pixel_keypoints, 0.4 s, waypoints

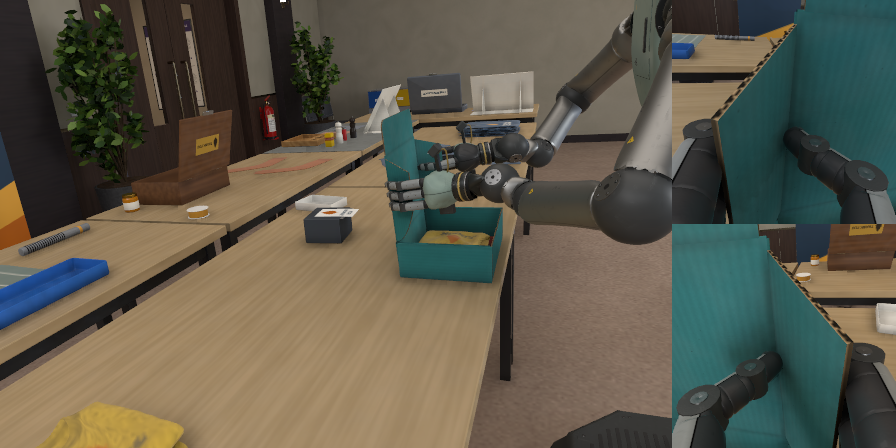R 239 -158 1373, -95 17 24, 18 -31 93, 0, tips 0 -10 143, 23 7 146, 0 6 147, -23 8 145. L 133 -68 1120, -79 5 61, 58 -30 76, 0, tips 0 9 143, 23 -8 147, 0 -9 147, -23 -11 145. Base. Camera 480, -9 -95 -30

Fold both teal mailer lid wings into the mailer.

R627401491582414501583412500t500503499i500493497m500491496r500497499 L605442518556449506552453505t500498500i500508496m500507497r500502499
